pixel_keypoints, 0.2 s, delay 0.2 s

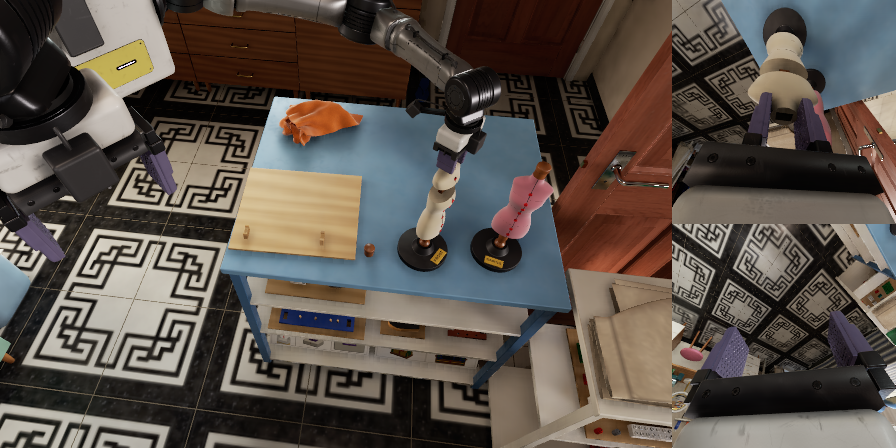R -200 -18 377, -1 58 82, 73 -55 40, 94. L 241 -134 915, 0 58 81, 65 -62 44, 29. Base. Camera 1029, 1 -58 -82

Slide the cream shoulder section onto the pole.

R190296500 L622360538614414533604430536 B500500500
